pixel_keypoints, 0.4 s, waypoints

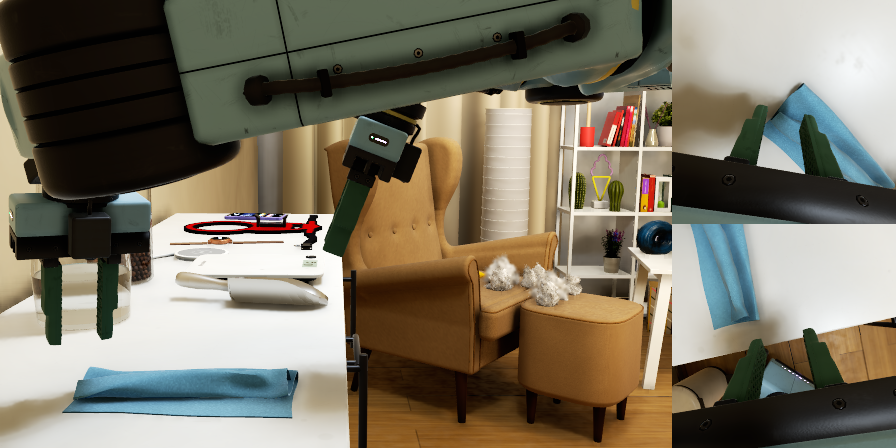R 1 14 717, -36 92 14, 2 -15 99, 38. L -234 94 657, -9 97 22, 86 -4 51, 33. Camera 1069, 0 -99 -14

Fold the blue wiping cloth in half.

R519424439457601441460582439 L267468489266647503221667471
